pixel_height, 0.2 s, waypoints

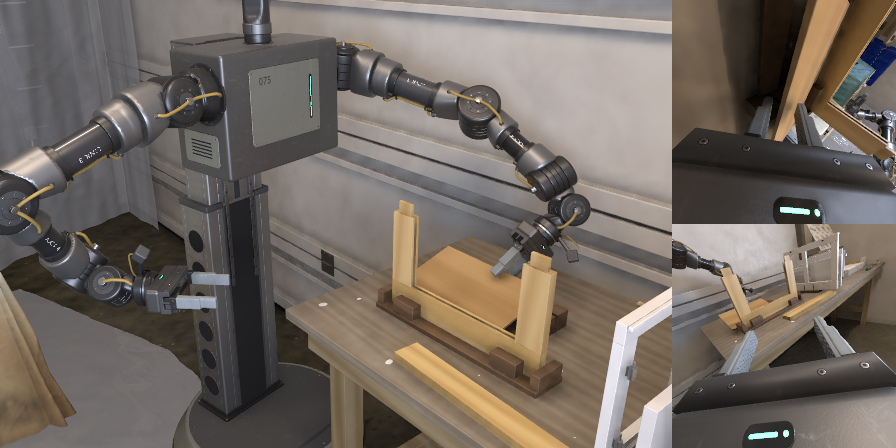R -234 594 1090, 99 0 -11, -11 0 -99, 80. L 353 669 1283, -72 65 -25, -53 -75 -40, 32. Camera 731, -1 39 92, 100 2 0

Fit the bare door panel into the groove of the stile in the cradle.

R216290137500500500500 L498272069
